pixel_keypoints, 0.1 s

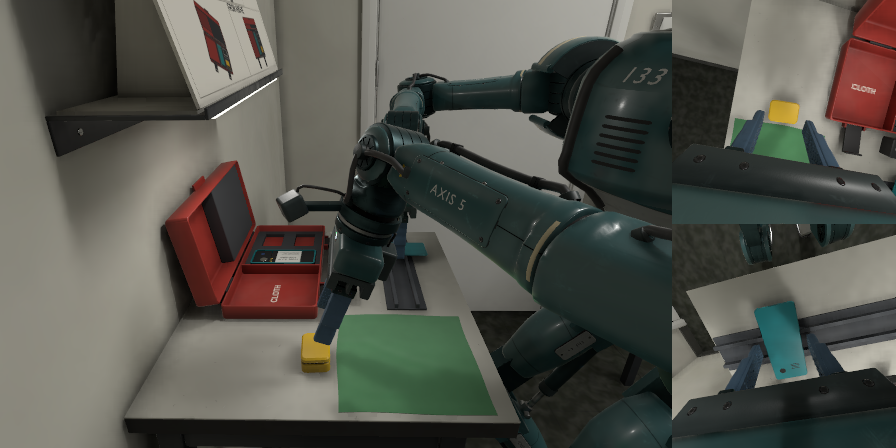R 112 36 767, 1 91 41, -2 41 -91, 62. L -12 111 501, -33 85 40, 2 -42 91, 54. Base. Camera 378, -1 -91 -42

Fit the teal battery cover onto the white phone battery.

R561436501557514497561541505 L524510500 B500500500
